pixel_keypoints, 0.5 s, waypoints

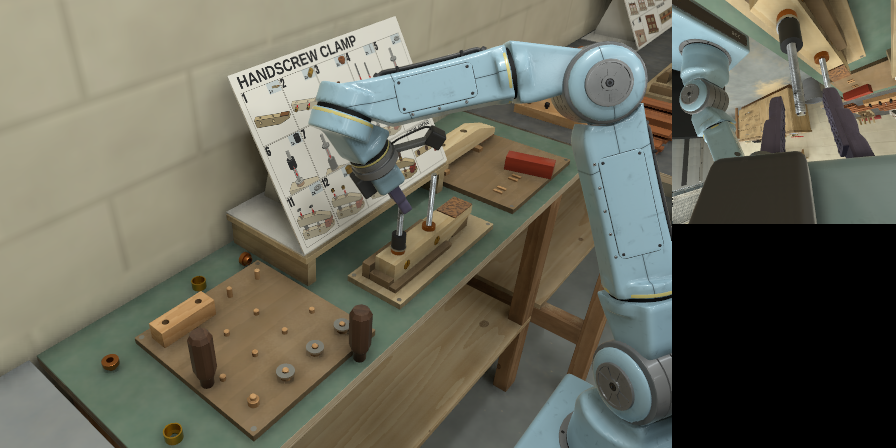R 103 -31 937, 48 61 63, -32 -54 78, 35. Base. Camera 665, 0 -82 -57

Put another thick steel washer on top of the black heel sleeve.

R494412457537521441533486450 B500500500
